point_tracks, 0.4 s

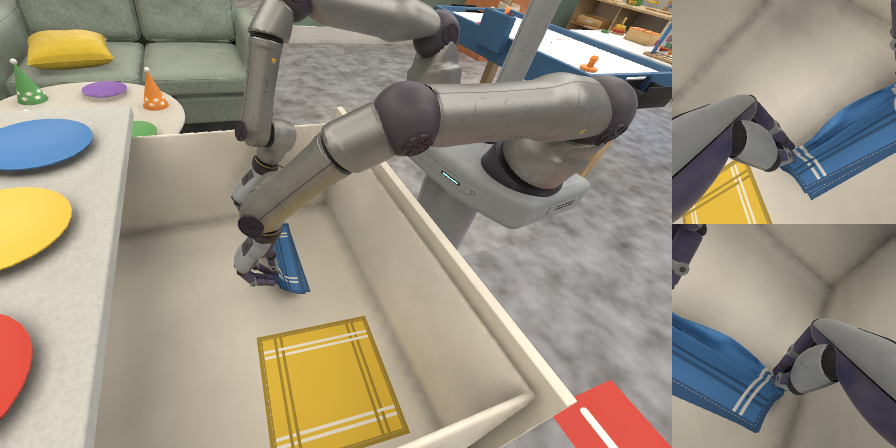R -215 -18 935, 14 66 74, -95 31 -10, 0, tips 17 42 138, 23 55 138, 6 53 138, -12 53 133. L -158 116 801, 33 59 74, 90 -44 -5, 0, tips 16 -41 138, 23 -55 138, 5 -53 138, -12 -52 134. Camera 1186, 11 -72 -68
0: (243.0, 184.4, 0.846)
1: (261.2, 215.5, 0.936)
2: (254.2, 217.7, 0.934)
3: (0.017, 0.042, 0.138)
4: (0.023, 0.055, 0.138)
5: (0.006, 0.053, 0.138)
6: (-0.012, 0.053, 0.133)
10: (242.3, 244.3, 0.712)
11: (272.7, 269.8, 0.800)
12: (265.3, 273.4, 0.801)
13: (0.016, -0.041, 0.138)
14: (0.023, -0.055, 0.138)
15: (0.005, -0.053, 0.138)
16: (-0.012, -0.052, 0.134)

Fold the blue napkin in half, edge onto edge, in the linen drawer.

0: (228.8, 195.9, 0.858)
1: (248.8, 225.3, 0.948)
2: (242.0, 227.6, 0.946)
3: (0.018, 0.051, 0.135)
4: (0.022, 0.049, 0.136)
5: (0.005, 0.051, 0.137)
6: (-0.012, 0.053, 0.134)
10: (225.0, 257.9, 0.724)
11: (258.1, 280.9, 0.811)
12: (250.9, 284.5, 0.813)
13: (0.017, -0.053, 0.134)
14: (0.022, -0.049, 0.136)
15: (0.005, -0.050, 0.136)
